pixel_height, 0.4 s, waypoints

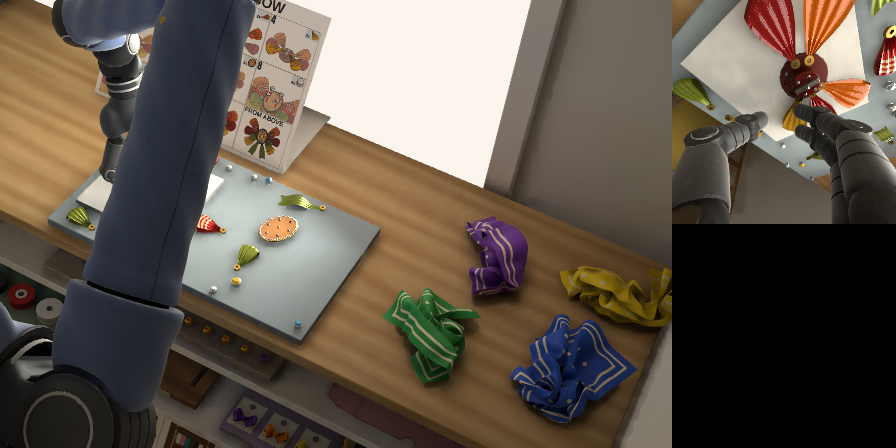R -208 1347 1324, 21 94 -27, 89 -7 44, 33, tips 0 -32 176, 15 21 177, -15 26 178. Camera 1416, 6 73 68, 100 -8 0

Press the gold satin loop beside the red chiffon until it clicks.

R150186066500500500499t500500500i500500501m500500500
